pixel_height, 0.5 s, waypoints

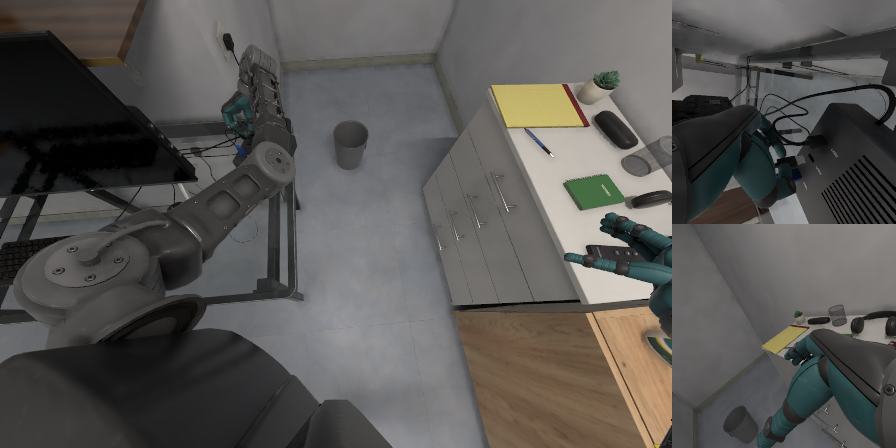R 461 383 121, -49 52 70, 80 -5 59, 96, tips 15 -12 123, 21 106 124, 4 106 125, -13 107 122. L -314 594 542, -2 75 -66, 96 -16 -21, 4, tips 17 -32 107, 19 -58 109, 6 -44 63, -10 -42 56. Camera 689, 0 93 36, 100 0 0

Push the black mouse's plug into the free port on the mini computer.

R593238306500501500500 L244138084503498503496t501491496i501510495m500500500r500500500
